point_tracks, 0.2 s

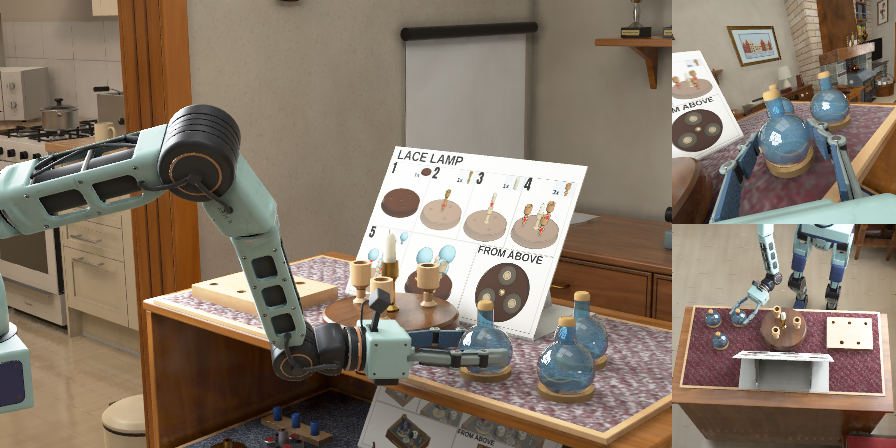R 215 181 1503, 98 2 19, 18 20 -96, 77. Camera 546, -2 -98 -21
0: (402.9, 347.4, 1.480)
1: (472.1, 336.6, 1.549)
2: (493.5, 357.8, 1.456)

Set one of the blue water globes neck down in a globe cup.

0: (402.1, 335.1, 1.477)
1: (473.0, 326.6, 1.540)
2: (491.2, 343.6, 1.460)
